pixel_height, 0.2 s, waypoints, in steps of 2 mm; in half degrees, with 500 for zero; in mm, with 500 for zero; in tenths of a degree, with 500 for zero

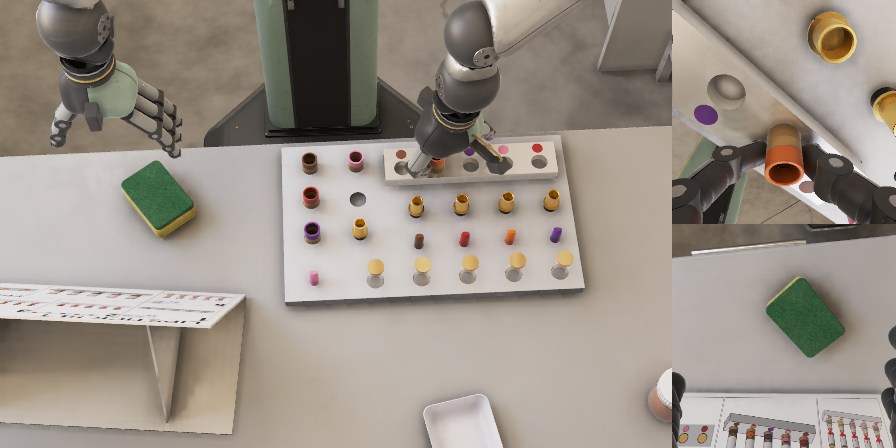R -302 1179 739, 0 100 0, 100 0 3, 126, tips 0 -75 145, 23 74 147, 0 74 147, -23 74 147. L 112 1306 775, -10 99 13, -74 1 -67, 16, tips 0 17 144, 23 -84 142, 0 -16 146, -23 -84 142. Base. Camera 2255, -2 89 46, 100 2 0

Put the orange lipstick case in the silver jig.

R115134538500500500500 L435156476504500507486t500497500i500499500m500506498r500499500 B500500500
